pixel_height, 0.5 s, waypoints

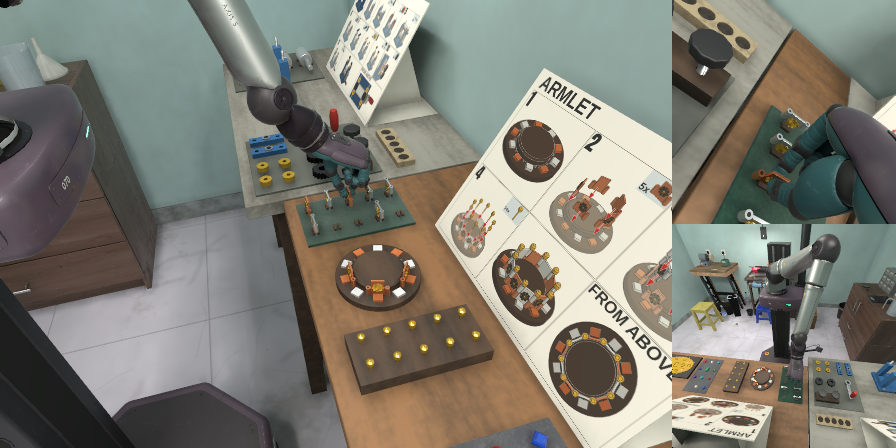R -9 492 684, 0 100 0, 97 0 24, 0, tips 15 38 124, 16 53 126, 7 43 70, -10 40 62, -21 39 56. Base. Camera 525, -4 64 77, 100 7 0

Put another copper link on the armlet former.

R354176081499559499500t501512496i502488495m500500494r500501494l500502496
